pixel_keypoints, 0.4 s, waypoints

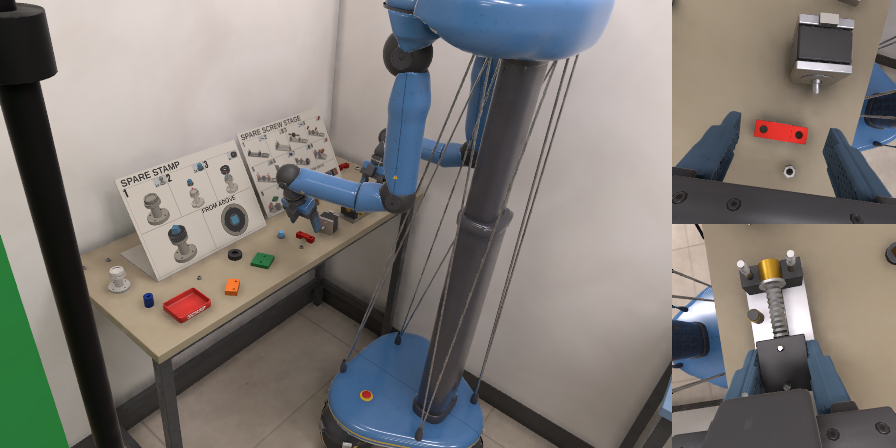R 107 -98 1836, -36 92 17, -77 -39 51, 44. L -97 -4 1632, 16 58 80, 84 34 -42, 80. Base. Camera 1782, 8 -85 -53

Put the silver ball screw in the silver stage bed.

R541411501534462502523453499 L461481518482523516456507517
